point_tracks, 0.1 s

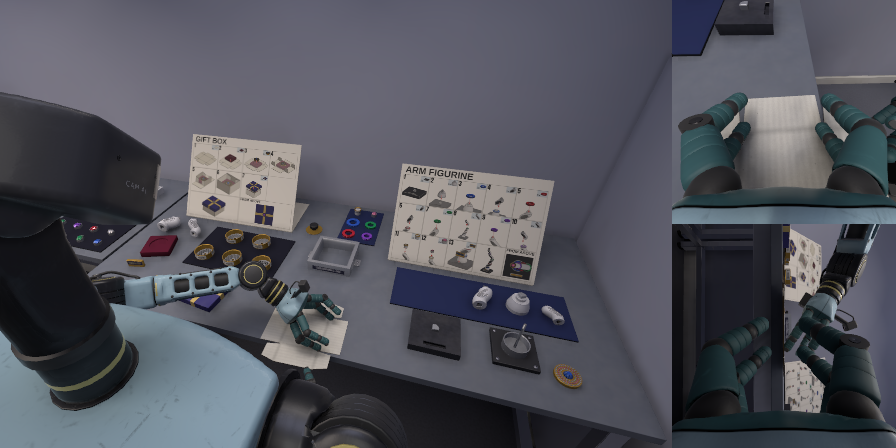R -79 346 758, -28 -55 78, 0 -82 -58, 30, tips 19 -23 131, 19 23 131, -19 23 131, -19 -23 131. L -23 254 845, 80 59 10, -31 55 -78, 75, tips 19 46 131, 19 -46 131, -19 -48 131, -19 46 131. Base. Camera 720, 0 -82 -57
0: (311.5, 437.5, 0.664)
1: (299.6, 386.9, 0.773)
2: (298.2, 374.3, 0.744)
3: (0.019, -0.023, 0.131)
4: (0.019, 0.023, 0.131)
5: (-0.019, 0.023, 0.131)
6: (-0.019, -0.023, 0.131)
10: (285.6, 299.1, 0.833)
11: (318.8, 343.0, 0.808)
12: (331.7, 312.4, 0.882)
13: (0.019, 0.046, 0.131)
14: (0.019, -0.046, 0.131)
15: (-0.019, -0.048, 0.131)
16: (-0.019, 0.046, 0.131)
base: (0.000, 0.000, 0.000)

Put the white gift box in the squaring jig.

0: (310.7, 420.9, 0.690)
1: (297.2, 374.9, 0.798)
2: (295.7, 362.2, 0.769)
10: (285.7, 300.8, 0.834)
11: (318.5, 345.0, 0.808)
12: (331.8, 314.4, 0.882)
15: (-0.019, -0.042, 0.132)
16: (-0.019, 0.051, 0.131)
